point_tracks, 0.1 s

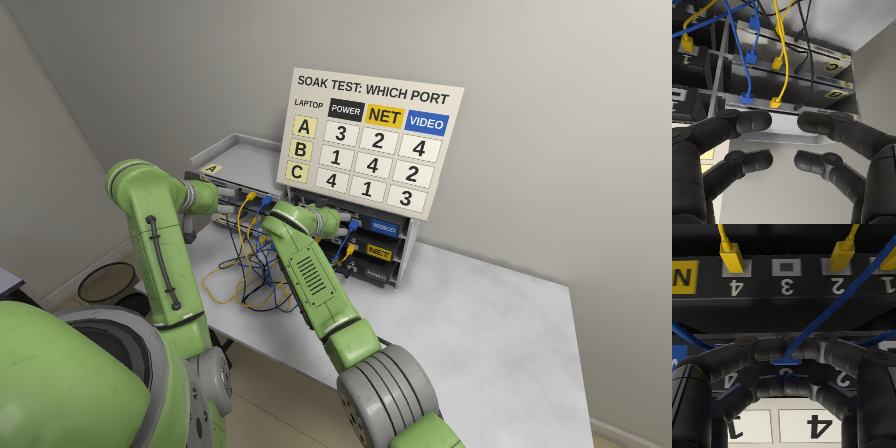R -1 -14 764, 35 -7 93, -91 -28 31, 0, tips 18 -3 127, 18 7 127, -18 5 130, -18 -5 130. L -277 -51 694, 6 0 100, -100 -5 6, 18, tips 18 17 130, 18 -17 130, -18 -16 131, -18 17 131. Base. Head 25 41. Camera 1531, 0 -75 -66
0: (316.1, 220.6, 0.652)
1: (338.3, 218.5, 0.761)
2: (331.3, 216.5, 0.768)
3: (0.018, -0.003, 0.127)
4: (0.018, 0.007, 0.127)
5: (-0.018, 0.005, 0.130)
6: (-0.018, -0.005, 0.130)
10: (189.9, 196.5, 0.574)
11: (210.4, 200.9, 0.695)
12: (226.0, 201.7, 0.692)
13: (0.018, 0.017, 0.130)
14: (0.018, -0.017, 0.130)
15: (-0.018, -0.016, 0.131)
16: (-0.018, 0.017, 0.131)
base: (0.000, 0.000, 0.000)
head: (0.434, 0.721)

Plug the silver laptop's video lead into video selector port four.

0: (316.4, 219.5, 0.653)
1: (338.6, 217.4, 0.762)
2: (331.6, 215.4, 0.768)
3: (0.018, -0.003, 0.126)
4: (0.018, 0.002, 0.123)
5: (-0.018, -0.004, 0.121)
6: (-0.018, 0.004, 0.121)
10: (190.1, 196.4, 0.575)
11: (210.7, 200.9, 0.696)
12: (226.0, 201.7, 0.694)
head: (0.433, 0.722)
